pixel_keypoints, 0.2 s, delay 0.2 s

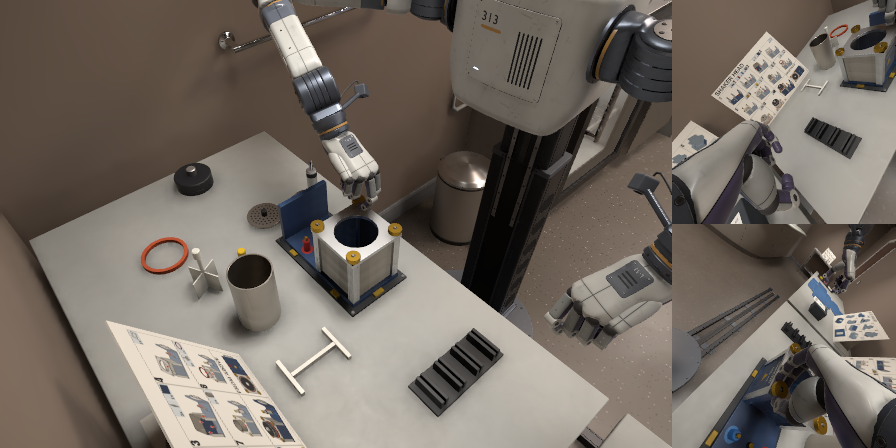R 45 -52 951, -2 74 67, 69 50 -53, 19, tips 15 29 124, 24 63 125, 6 62 125, -10 43 56, -22 42 51. L 335 143 657, 4 70 72, 97 -20 15, 20, tips 17 -23 106, 17 -72 108, 6 -44 74, -10 -40 66, -22 -39 59. Base. Camera 1678, -3 -70 -71

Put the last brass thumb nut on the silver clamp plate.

R524386497520454499523466503t500512497i499495499m500492497r500500500l500500500 L773572500752648500728657501t500500501i500500500m500501500r500500500l500500500 B500500500
